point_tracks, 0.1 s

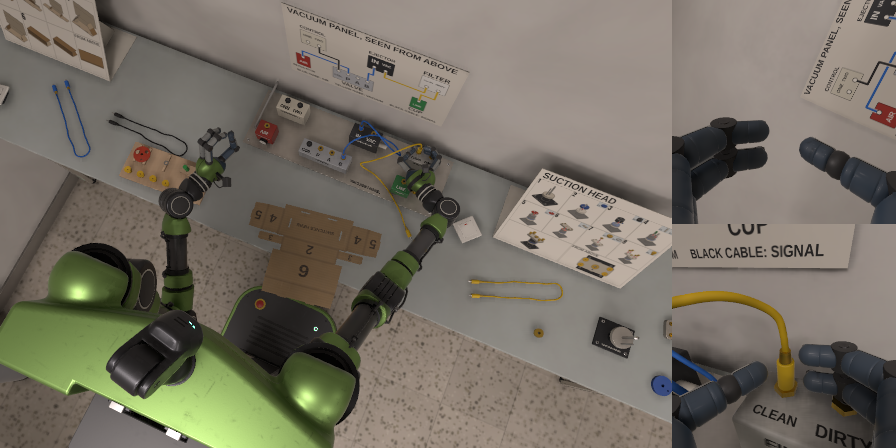R 265 -242 1452, 4 -93 36, 100 2 -7, 24, tips 0 -21 130, 12 19 131, -12 21 131. L -285 -244 1200, 48 -81 -34, 45 -11 89, 23, tips 0 20 130, 12 -19 130, -12 -19 131. Base. Camera 1438, 0 -23 -97
0: (419.5, 180.7, 1.409)
1: (411.5, 146.7, 1.454)
2: (425.5, 146.7, 1.451)
3: (0.000, -0.021, 0.130)
4: (0.012, 0.019, 0.131)
5: (-0.012, 0.021, 0.131)
10: (208.5, 168.8, 1.241)
11: (231.5, 130.5, 1.219)
12: (220.7, 129.3, 1.181)
13: (0.000, 0.020, 0.130)
14: (0.012, -0.019, 0.130)
15: (-0.012, -0.019, 0.131)
base: (0.000, 0.000, 0.000)

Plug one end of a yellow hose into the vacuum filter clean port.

0: (420.4, 185.9, 1.393)
1: (412.3, 151.3, 1.438)
2: (426.4, 151.4, 1.435)
5: (-0.012, 0.022, 0.131)
10: (208.6, 168.7, 1.242)
11: (231.6, 130.5, 1.220)
12: (220.7, 129.3, 1.181)
13: (0.000, 0.021, 0.129)
15: (-0.012, -0.020, 0.130)
